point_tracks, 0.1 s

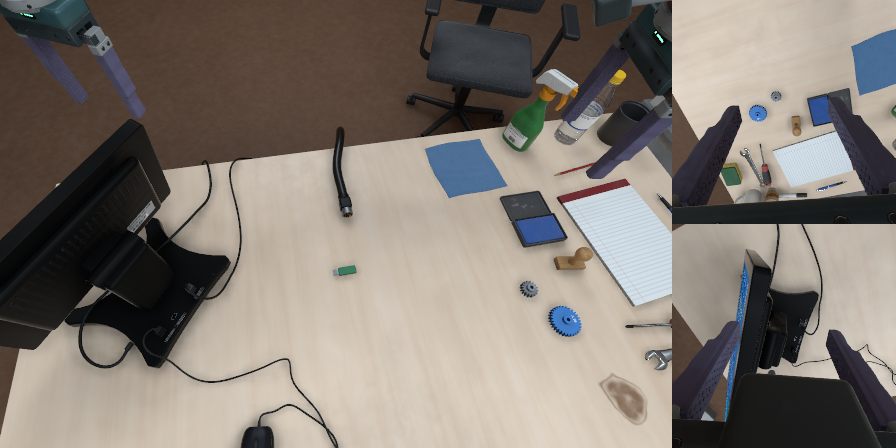R -314 -169 483, -2 49 87, 96 26 -12, 80. L 300 -102 423, -4 49 87, -1 -87 49, 80. Camera 753, 3 -48 -88
0: (44.6, 10.3, 0.379)
1: (73.6, 91.2, 0.489)
2: (137.8, 107.4, 0.477)
10: (673.2, 44.6, 0.318)
11: (571.2, 107.8, 0.447)
12: (601.2, 171.2, 0.398)

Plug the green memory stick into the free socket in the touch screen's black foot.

0: (44.6, 10.3, 0.379)
1: (86.2, 94.4, 0.487)
2: (124.7, 104.1, 0.480)
10: (673.2, 44.6, 0.318)
11: (576.4, 118.7, 0.438)
12: (595.0, 158.0, 0.407)
